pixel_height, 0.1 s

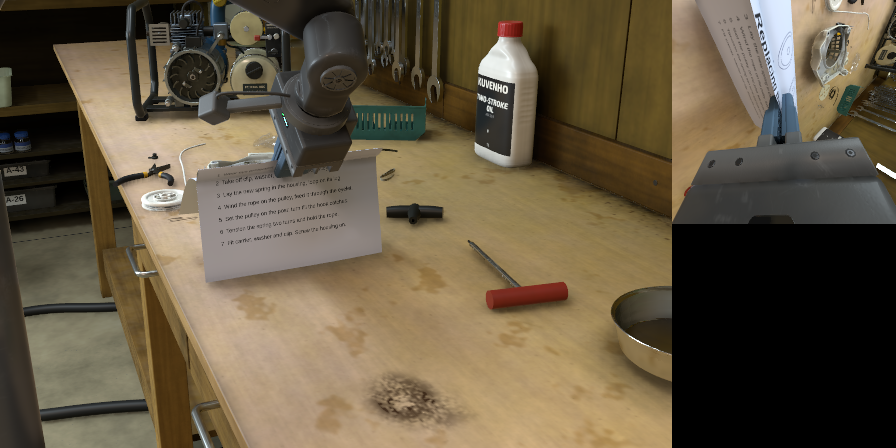R -52 250 867, -28 73 62, -31 -68 67, 2. Camera 379, 0 35 94, 100 1 0

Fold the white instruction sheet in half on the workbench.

R289157133518500509498
